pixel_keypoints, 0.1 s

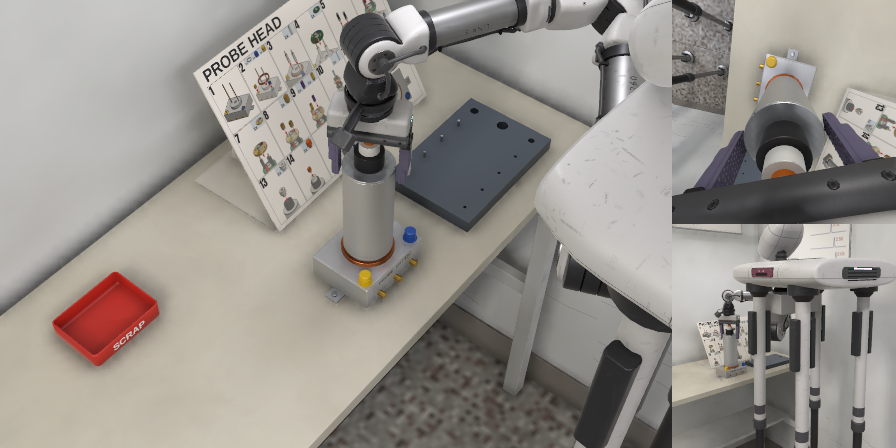R 48 -79 1443, 2 65 76, -97 -16 16, 86. Base. Camera 1258, -1 -65 -76

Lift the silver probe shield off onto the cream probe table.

R533324500557436493508396507 B500500500
